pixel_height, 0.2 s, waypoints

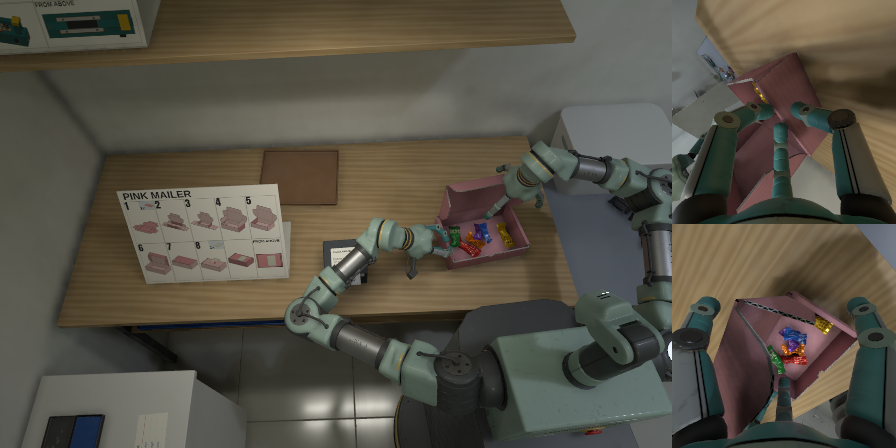R 436 1033 677, 2 97 25, 19 25 -95, 142, tips 0 -82 146, 71 41 147, -71 41 147. L 258 1124 572, 76 63 17, -62 78 -12, 23, tips 0 18 146, 15 -14 147, -15 -13 147. Base. Camera 1192, -3 86 50, 100 4 0

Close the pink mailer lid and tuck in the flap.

R514201171496501496500t500500500i500500500m500500500 L442247058499500502485t500499500i499512499m500510499 B500500500
